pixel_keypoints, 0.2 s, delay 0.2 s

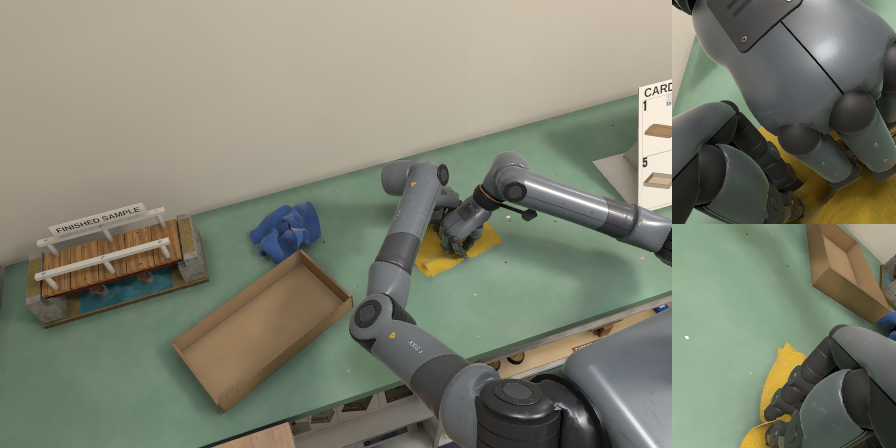R 283 62 1227, 7 63 77, -92 34 -19, 0, tips 14 33 124, 24 47 124, 6 51 125, -13 48 121. L 252 2 1280, 6 63 77, -92 34 -20, 0, tips 16 -35 125, 24 -51 125, 6 -52 125, -13 -48 121. Camera 1027, -7 -63 -77

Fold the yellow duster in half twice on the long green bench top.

R630473479628524480620528480t504519494i499493497m500494497r501500500 L611433479602489480610485480t502480493i499512496m500506498r500500500
